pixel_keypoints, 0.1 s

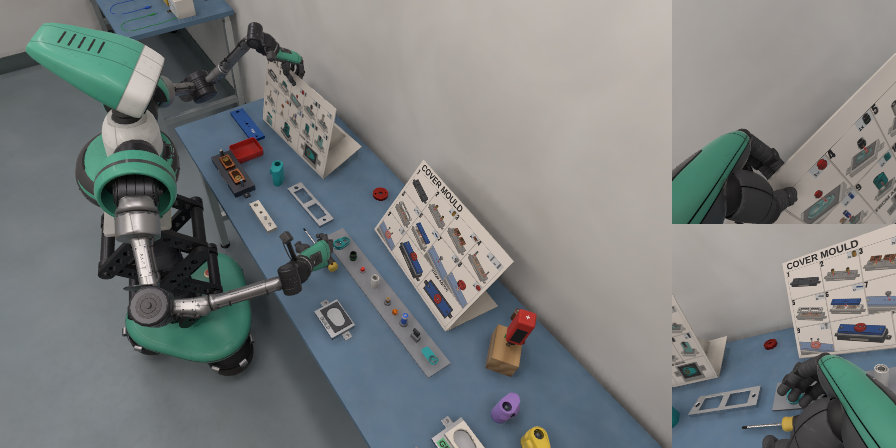R -78 50 1357, -30 -24 92, 94 -26 23, 45, tips 15 17 124, 21 76 126, 4 77 125, -13 78 122, -27 79 109. L -144 -503 1645, 7 63 77, -92 34 -20, 0, tips 16 -42 124, 21 -56 125, 6 -52 126, -12 -50 120, -27 -49 109. Base. Camera 1237, 1 -63 -77

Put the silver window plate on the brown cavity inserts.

R484542500463527501482520499t500500500i500500500m500500500r500500500l499500500 L456238499458285499463283499t499474487i499519491m498511494r500502499l500500500 B500500500
